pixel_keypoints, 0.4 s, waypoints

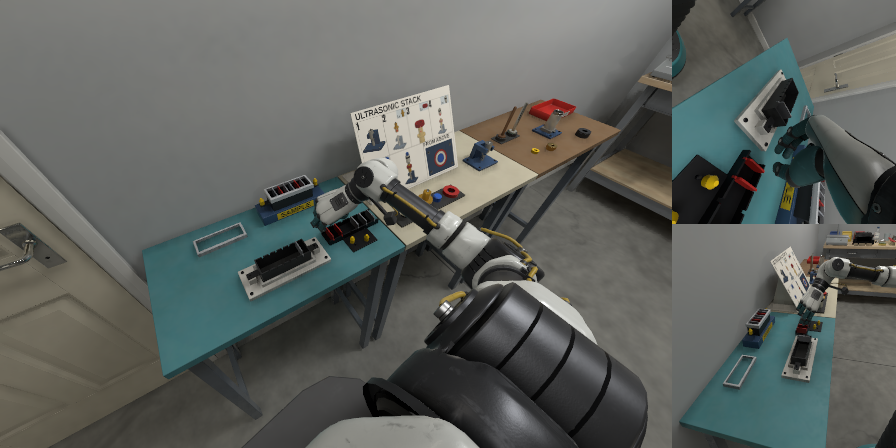R -27 0 783, -24 32 92, -85 38 -36, 10, tips 15 34 125, 24 59 125, 7 60 125, -10 40 66, -21 39 59. Base. Head -41 47. Camera 653, 0 -68 -73

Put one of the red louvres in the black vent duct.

R503482538498500535487507532t500501500i500500500m500500501r500500500l500500500 B500500500
